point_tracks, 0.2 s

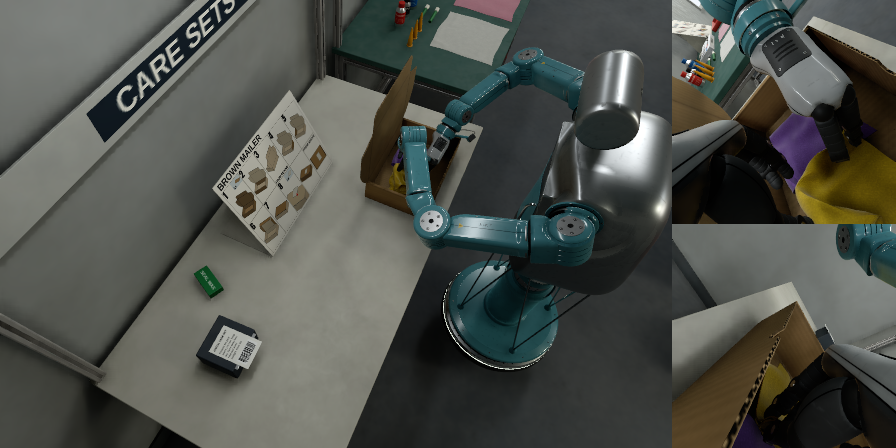R 292 -177 1515, -36 54 76, -42 63 -65, 0, tips 13 36 125, 22 50 126, 1 52 126. L 216 -203 1472, -22 56 80, -29 74 -60, 41, tips 15 -19 125, 21 -75 125, 4 -75 125. Base. Camera 1228, 0 -52 -85
0: (440.6, 146.9, 1.424)
1: (422.2, 169.0, 1.522)
2: (420.4, 172.3, 1.509)
3: (0.013, 0.036, 0.125)
4: (0.022, 0.050, 0.126)
5: (0.001, 0.052, 0.126)
10: (414.1, 134.9, 1.376)
11: (398.8, 167.3, 1.454)
12: (402.6, 155.0, 1.491)
13: (0.015, -0.019, 0.125)
14: (0.021, -0.075, 0.125)
15: (0.004, -0.075, 0.125)
base: (0.000, 0.000, 0.000)

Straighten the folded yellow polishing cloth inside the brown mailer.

0: (440.6, 146.8, 1.424)
1: (422.2, 169.0, 1.522)
2: (420.5, 172.2, 1.509)
3: (0.019, 0.072, 0.108)
4: (0.018, 0.027, 0.114)
5: (0.005, 0.039, 0.119)
10: (409.8, 142.5, 1.355)
11: (399.8, 175.1, 1.439)
12: (401.2, 160.9, 1.472)
13: (0.015, -0.018, 0.124)
